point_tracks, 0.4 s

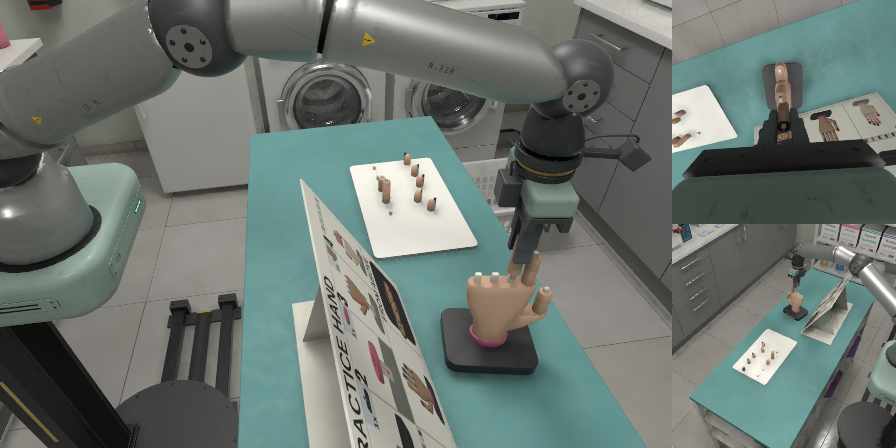R 239 31 586, 4 77 64, -6 64 -77, 16. Base. Camera 623, -5 -77 -64
0: (541.9, 168.8, 0.510)
1: (515.6, 237.7, 0.600)
2: (522.6, 256.7, 0.572)
base: (0.000, 0.000, 0.000)

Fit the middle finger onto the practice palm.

0: (540.7, 175.1, 0.516)
1: (516.3, 246.4, 0.600)
2: (520.2, 257.0, 0.584)
